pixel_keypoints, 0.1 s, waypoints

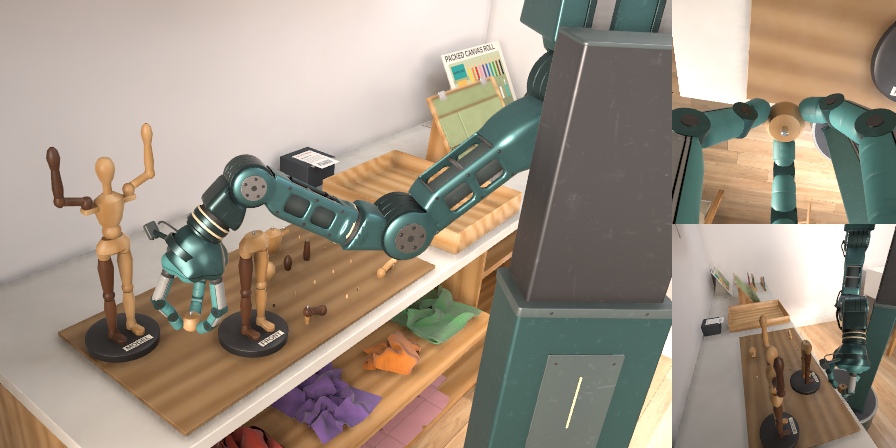R -224 147 1035, -16 88 46, 87 -10 48, 25, tips 0 -20 152, 19 11 152, -18 10 152. Base. Camera 785, 6 -89 -46

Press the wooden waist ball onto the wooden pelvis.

R390469528375570530393566524t500514493i479488488m521488488 B500500500
